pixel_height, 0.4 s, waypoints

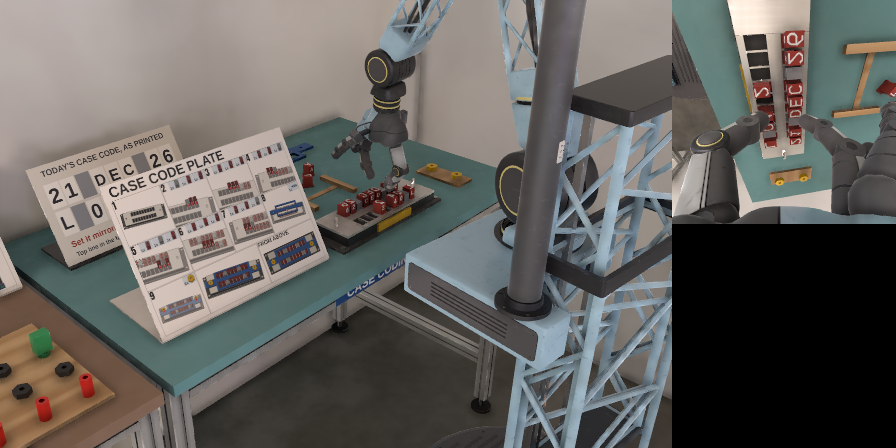R 99 722 1562, -5 99 12, -64 -13 75, 39, tips 0 -33 176, 30 123 158, 0 30 178, -30 121 160. Base. Camera 830, 0 48 88, 100 0 0

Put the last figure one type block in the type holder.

R318158132504547475501t500500500i500501499m500500500r500504497 B500500500
